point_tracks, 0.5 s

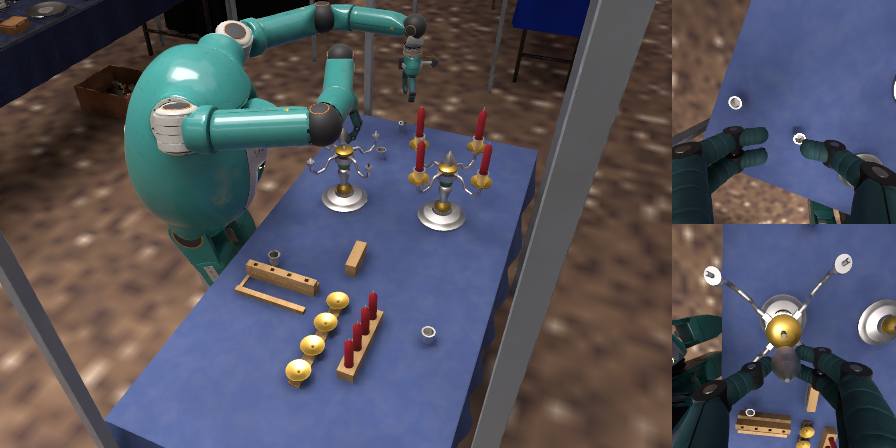R 18 -251 1616, 3 75 66, 98 11 -17, 21, tips 0 -19 145, 12 20 147, -12 19 146. L 240 -414 1857, 2 75 66, 1 66 -76, 30, tips 0 24 129, 12 -23 130, -12 -23 130. Base. Camera 1883, -2 -75 -66
0: (340.4, 96.9, 1.537)
1: (334.2, 134.1, 1.620)
2: (348.5, 135.4, 1.613)
3: (0.000, -0.019, 0.145)
4: (0.012, 0.020, 0.147)
5: (-0.012, 0.019, 0.146)
10: (411.0, 61.4, 1.778)
11: (409.3, 99.8, 1.838)
12: (407.7, 92.3, 1.876)
13: (0.000, 0.024, 0.129)
14: (0.012, -0.023, 0.130)
15: (-0.012, -0.023, 0.130)
base: (0.000, 0.000, 0.000)

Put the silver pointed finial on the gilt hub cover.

0: (340.7, 96.9, 1.545)
1: (337.2, 134.1, 1.627)
2: (346.3, 134.9, 1.622)
3: (0.000, 0.004, 0.134)
4: (0.012, -0.002, 0.138)
5: (-0.012, 0.000, 0.139)
